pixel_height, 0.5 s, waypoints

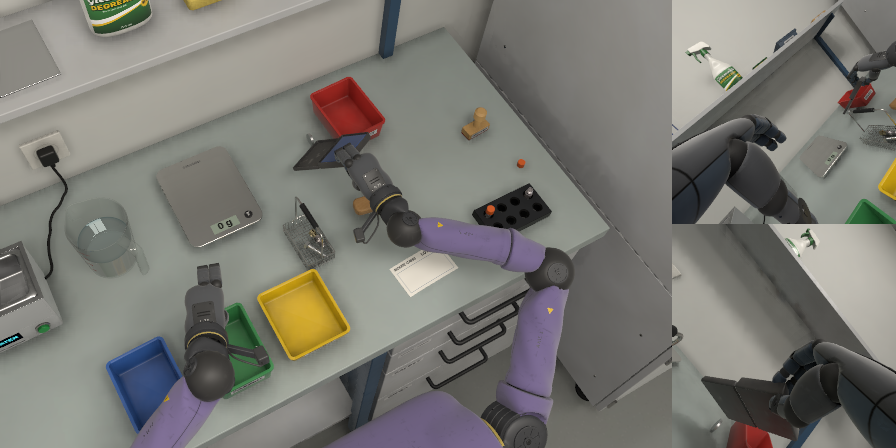R 66 1228 829, -30 60 74, -41 -78 47, 10, tips 17 28 105, 26 54 106, 7 54 106. L -163 1139 486, -9 89 44, 19 45 -87, 83, tips 16 11 104, 26 -92 107, 7 -92 107. Camera 1393, 3 87 49, 100 -4 0

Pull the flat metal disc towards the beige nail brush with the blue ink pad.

R345159163500498500490t502524490i500482491m500489495 L214299254t500500500i500500500m500500500
